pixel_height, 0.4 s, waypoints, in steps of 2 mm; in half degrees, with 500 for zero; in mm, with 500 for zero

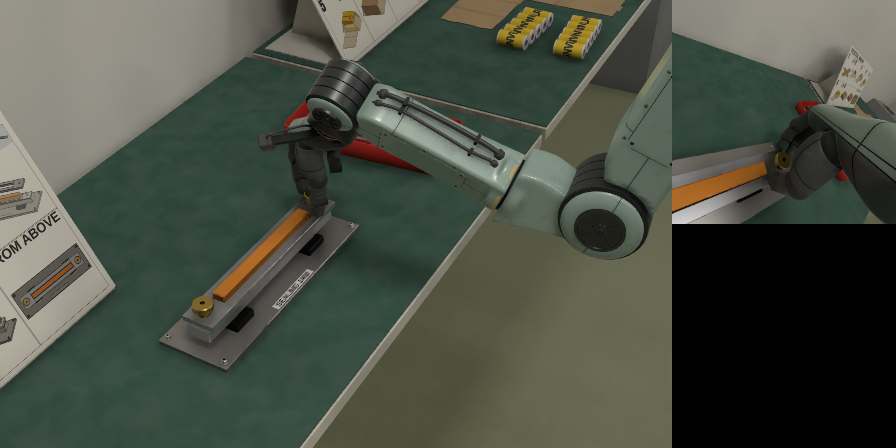R -62 817 1139, 0 100 0, -23 0 97, 38, tips 20 28 148, 30 85 150, 8 83 150, -13 48 79. Camera 1737, -2 61 79, 100 4 0

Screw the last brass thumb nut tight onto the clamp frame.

R313192460500466500499t499500500i500499500m500501500r500500501
